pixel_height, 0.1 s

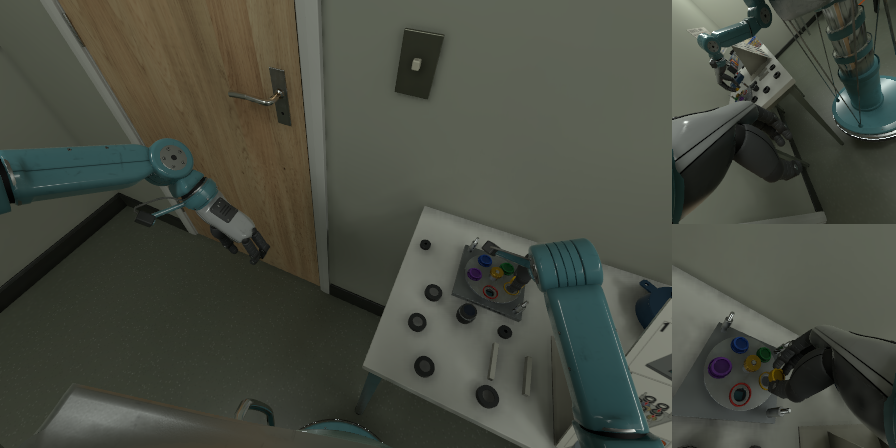R 370 554 289, -1 100 0, 74 1 68, 17, tips 14 29 125, 24 60 125, 6 61 126. L -189 532 339, 0 100 0, -94 0 35, 35, tips 15 -22 124, 24 -72 125, 6 -72 125. Base. Head 10 52. Camera 618, 0 79 61, 100 0 0

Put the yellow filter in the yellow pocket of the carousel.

R516281053500500500485t501516496i499493498m500492497 L243252087500500500501t500501500i500500500m500500500 B500500500
